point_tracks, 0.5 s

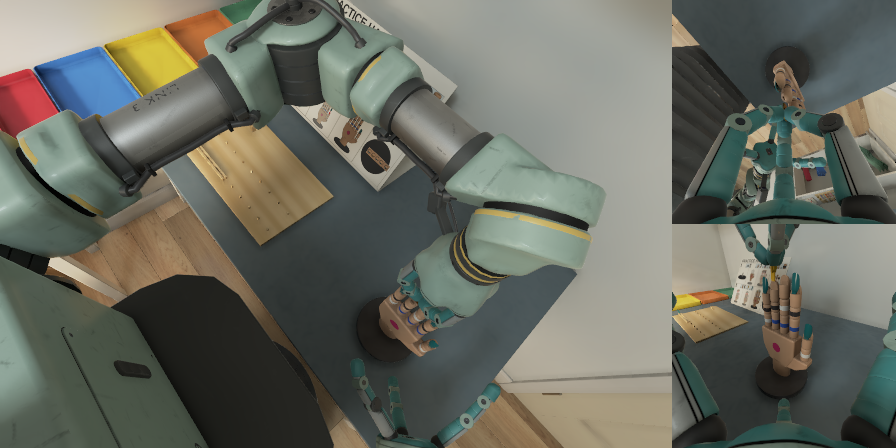R 119 224 496, 16 -87 48, 79 40 46, 142, tips 0 -109 127, 96 55 129, -96 55 129. L 126 104 459, -11 46 88, 77 -51 37, 0, tips 0 9 146, 7 -4 145, -7 -3 146. Base. Camera 690, 11 -46 -88
0: (407.8, 463.1, 0.439)
1: (373.1, 357.3, 0.459)
2: (445.2, 377.5, 0.534)
3: (0.000, -0.109, 0.127)
4: (0.096, 0.055, 0.129)
5: (-0.096, 0.055, 0.129)
10: (461.8, 267.3, 0.354)
11: (427.7, 291.6, 0.463)
12: (418.2, 300.0, 0.456)
13: (0.000, 0.009, 0.146)
14: (0.007, -0.004, 0.145)
15: (-0.007, -0.003, 0.146)
base: (0.000, 0.000, 0.000)

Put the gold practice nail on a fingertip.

0: (408.0, 463.1, 0.439)
1: (373.1, 357.3, 0.459)
2: (445.3, 377.5, 0.534)
4: (0.095, 0.055, 0.129)
5: (-0.095, 0.055, 0.129)
10: (459.5, 265.6, 0.356)
11: (426.1, 290.2, 0.466)
12: (416.7, 298.5, 0.458)
13: (0.000, -0.001, 0.141)
14: (0.004, 0.002, 0.142)
15: (-0.001, 0.004, 0.141)
